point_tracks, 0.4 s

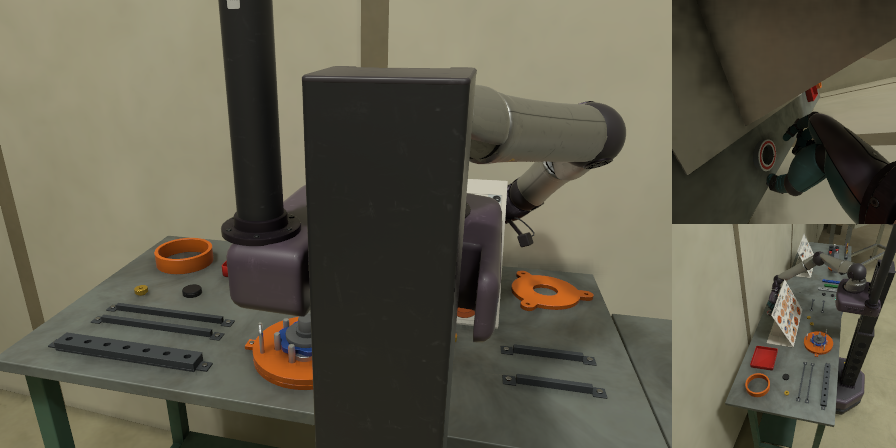R 288 79 1283, -11 64 76, -99 2 -16, 38, tips 15 10 124, 15 83 125, 6 44 75, -10 40 66, -21 39 59. Base. Camera 586, -1 -93 -36
0: (468.1, 223.7, 1.193)
1: (464.7, 255.0, 1.288)
2: (441.9, 255.8, 1.279)
3: (0.015, 0.010, 0.124)
4: (0.015, 0.083, 0.125)
5: (0.006, 0.044, 0.075)
6: (-0.010, 0.040, 0.066)
7: (-0.021, 0.039, 0.059)
base: (0.000, 0.000, 0.000)

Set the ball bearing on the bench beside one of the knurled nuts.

0: (467.1, 224.7, 1.194)
1: (463.7, 255.9, 1.289)
2: (441.1, 256.7, 1.280)
5: (0.006, 0.044, 0.074)
